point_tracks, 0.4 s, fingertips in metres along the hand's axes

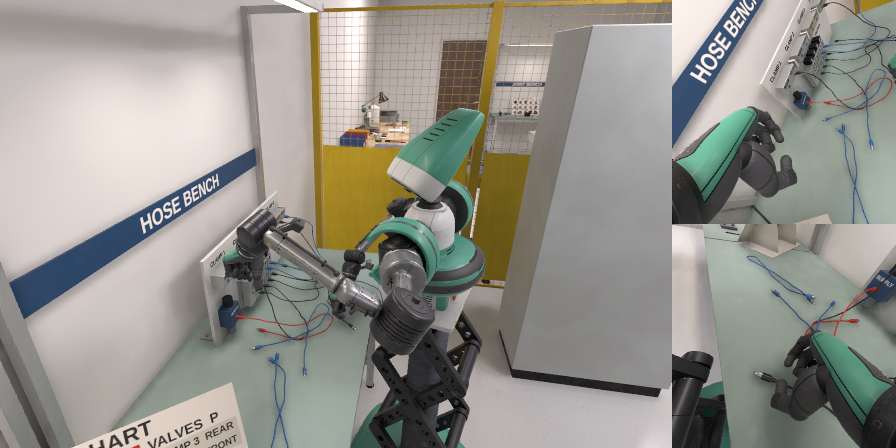R 41 335 1365, 24 97 10, -79 25 -56, 10, tips 18 29 106, 17 65 108, 7 44 74, -10 41 66, -21 39 59. L -201 149 912, 1 92 40, 57 32 -75, 10, tips 17 -29 106, 18 -65 108, 6 -44 74, -10 -40 66, -21 -39 59. Base. Camera 886, -1 -92 -40
0: (338.5, 284.5, 1.353)
1: (349.7, 314.7, 1.373)
2: (343.1, 317.9, 1.356)
3 thumb: (0.018, 0.029, 0.106)
4 index: (0.017, 0.065, 0.108)
5 middle: (0.007, 0.044, 0.074)
6 ring: (-0.010, 0.041, 0.066)
7 little: (-0.021, 0.039, 0.059)
10: (246.1, 240.0, 0.864)
11: (253.8, 287.8, 0.901)
12: (248.6, 282.2, 0.924)
13 thumb: (0.017, -0.029, 0.106)
14 index: (0.018, -0.065, 0.108)
15 middle: (0.006, -0.044, 0.074)
16 ring: (-0.010, -0.040, 0.066)
17 little: (-0.021, -0.039, 0.059)
base: (0.000, 0.000, 0.000)

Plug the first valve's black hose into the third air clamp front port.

0: (338.9, 285.5, 1.353)
1: (350.1, 315.6, 1.373)
2: (343.5, 318.9, 1.356)
3 thumb: (0.017, 0.029, 0.107)
7 little: (-0.021, 0.039, 0.058)
10: (246.0, 240.0, 0.865)
11: (253.7, 287.8, 0.901)
12: (248.6, 282.2, 0.924)
13 thumb: (0.017, -0.028, 0.106)
14 index: (0.018, -0.066, 0.107)
15 middle: (0.006, -0.044, 0.075)
